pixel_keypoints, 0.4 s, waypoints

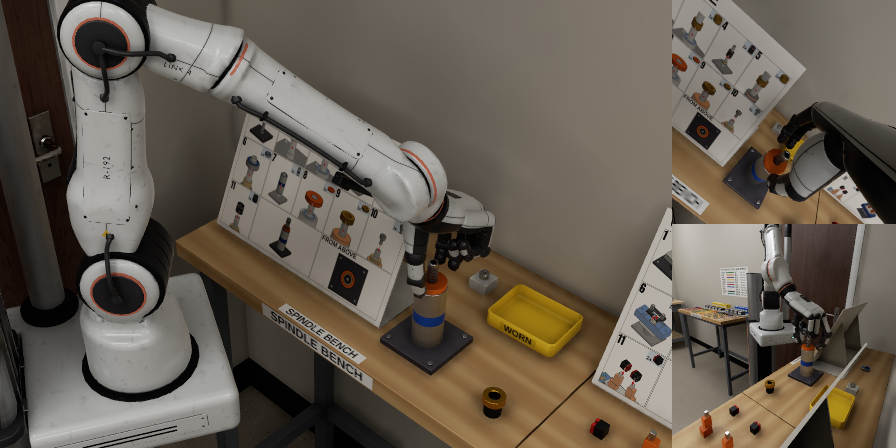R 152 73 1459, 0 79 62, 58 -50 64, 62, tips 21 25 177, 34 108 179, 9 108 178, -14 57 94, -30 56 85. Base. Camera 1078, 1 -80 -60

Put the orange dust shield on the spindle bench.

R599486506581596507607557505t500500500m500499500r500500500l500500499 B500500500
